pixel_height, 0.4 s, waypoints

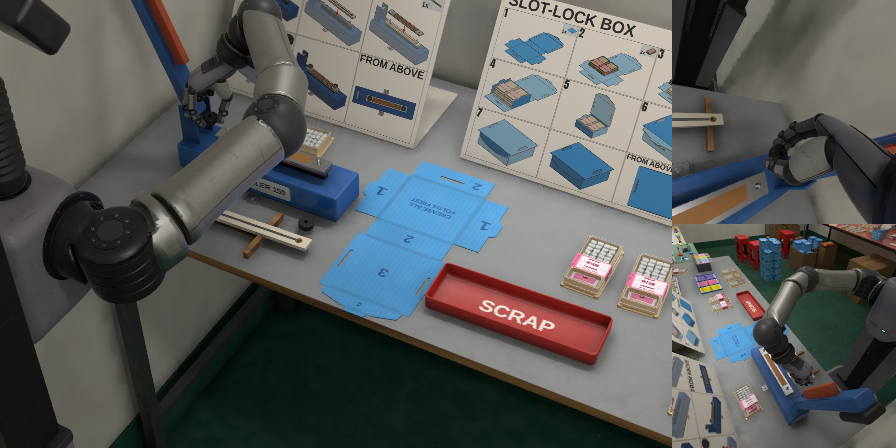R -240 1105 1509, 0 100 0, -99 0 -14, 17, tips 15 25 104, 20 53 105, 5 55 105, -8 37 47. Camera 1239, -2 67 75, 100 3 0

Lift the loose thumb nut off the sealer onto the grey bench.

R192134125501536501485t502534483i498484494m499482491r500500500
